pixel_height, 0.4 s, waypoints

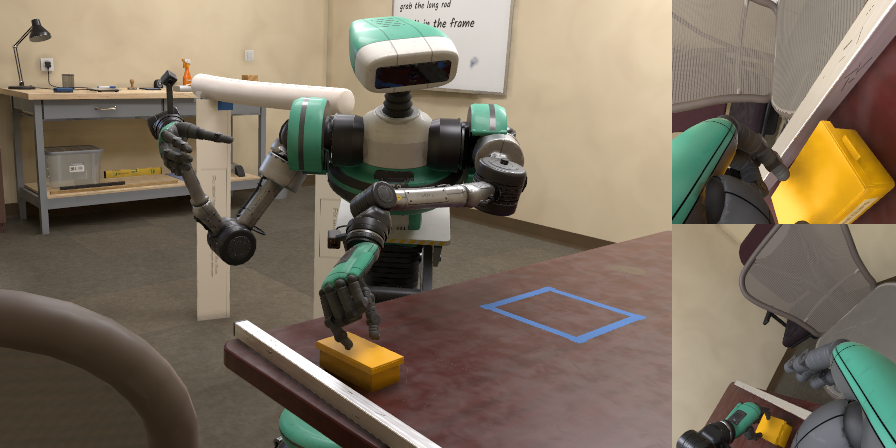R -233 167 1316, 87 12 -48, -49 12 -87, 96, tips 15 -12 123, 21 106 124, 4 106 125, -13 107 122, -28 104 102. L 48 404 993, 35 86 -38, 75 -2 66, 23, tips 15 -19 124, 15 -72 125, 7 -44 74, -10 -40 66, -21 -39 60. Camera 464, 1 23 97, 100 -3 0

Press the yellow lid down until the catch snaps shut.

R206145296 L358338055500500500499t500499500i500499500m500500501r500500501l500500500
